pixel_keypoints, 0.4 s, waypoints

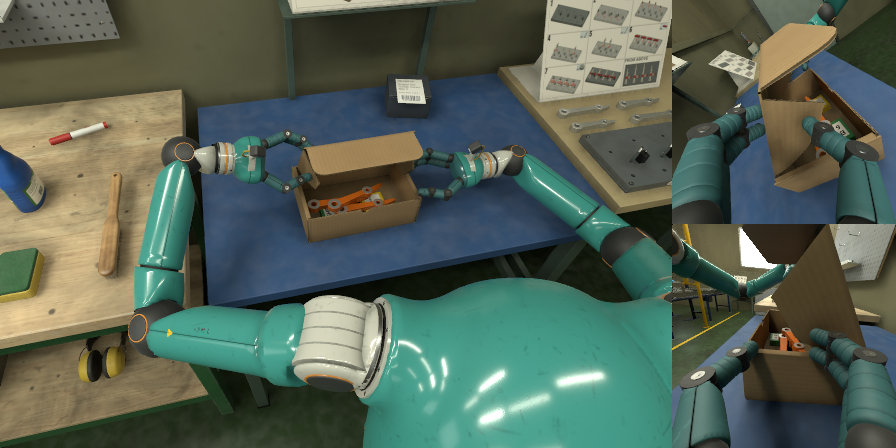R 183 -102 938, -96 20 -18, -26 -83 49, 57, tips 0 -38 145, 12 36 147, -12 36 147. L -63 -124 857, 90 -1 43, 2 100 -1, 41, tips 0 29 146, 12 -29 146, -12 -28 147. Base. Camera 1608, 3 -63 -78

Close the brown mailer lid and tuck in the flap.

R628422509585453516575422509t500500501i500500500m500492499 L412409498463447516471408504t500500500i500506499m500500500 B500500500
